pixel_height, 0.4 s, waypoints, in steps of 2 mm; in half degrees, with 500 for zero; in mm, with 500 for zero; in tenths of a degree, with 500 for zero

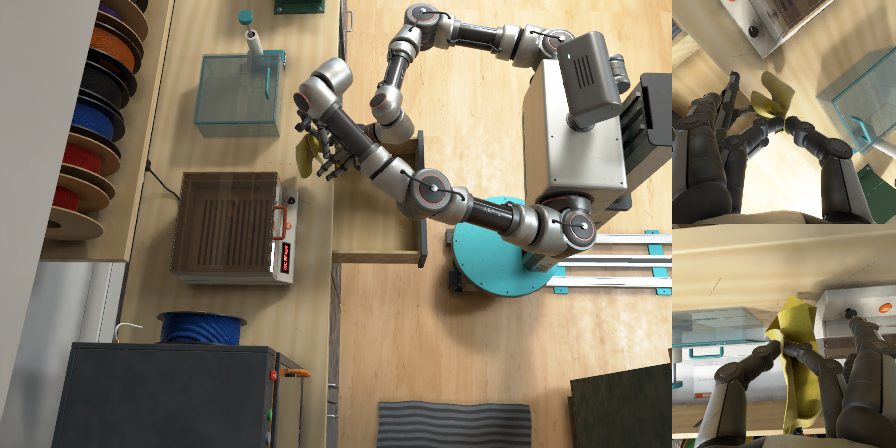R -116 1318 718, -85 53 2, -3 0 -100, 0, tips 0 -11 144, 23 78 145, 0 4 144, -23 84 143. L -147 1196 713, -31 95 1, -71 -24 66, 0, tips 0 10 144, 23 -77 146, 0 -7 145, -23 -78 145. Base. Camera 2313, -6 94 35, 100 7 0

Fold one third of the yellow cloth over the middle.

R322135507533476491500t500529482i500499500m500463471r500504497 L308130559483545499500t500484492i500500500m500523488r500500500 B500500500
